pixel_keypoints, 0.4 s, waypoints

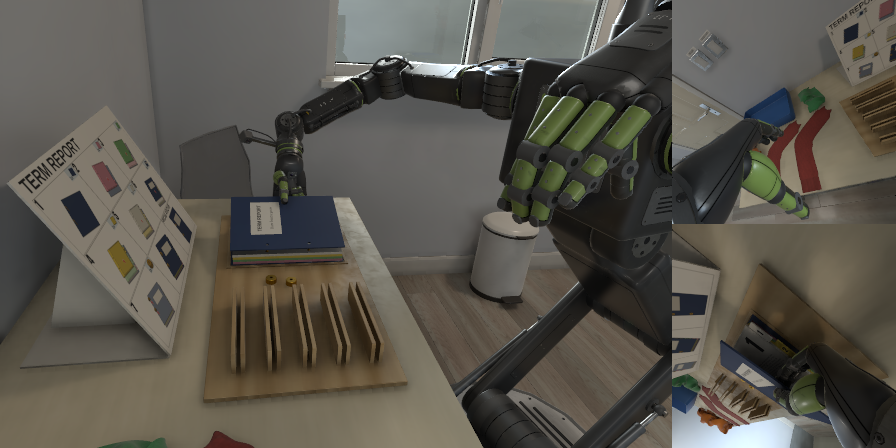R -110 -43 991, 15 48 -86, -12 88 47, 0, tips 15 38 124, 23 52 125, 7 51 125, -10 43 56, -22 42 51. L 189 -26 373, -6 90 43, 92 -12 38, 96, tips 15 12 123, 21 -106 124, 4 -106 125, -13 -107 122, -28 -104 102. Base. Camera 466, 6 -90 -43

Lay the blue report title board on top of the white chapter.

R445434498448464500447477501t502514495i499494498m499493497r500499500l501499501 L781210500 B500500500
